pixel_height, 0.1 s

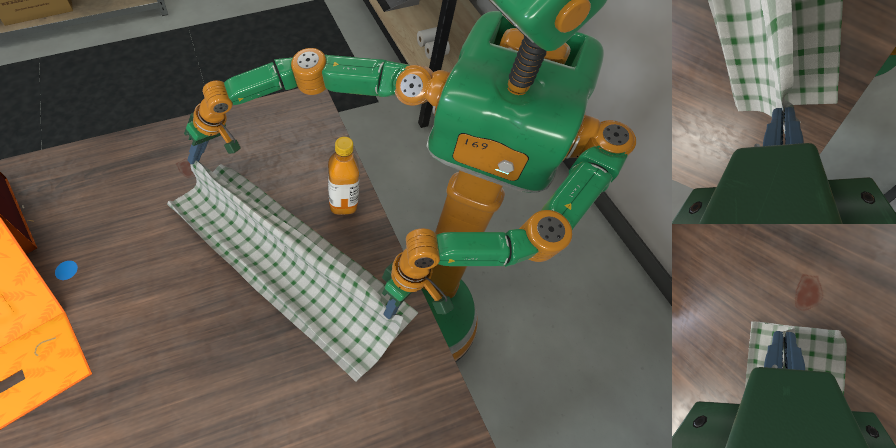R -352 923 760, -45 89 3, 65 30 69, 3. L 108 924 363, -14 99 -9, 68 16 71, 2. Camera 1043, 0 85 52, 100 0 0

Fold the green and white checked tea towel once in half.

R193154131500500503502 L391307130499500502499
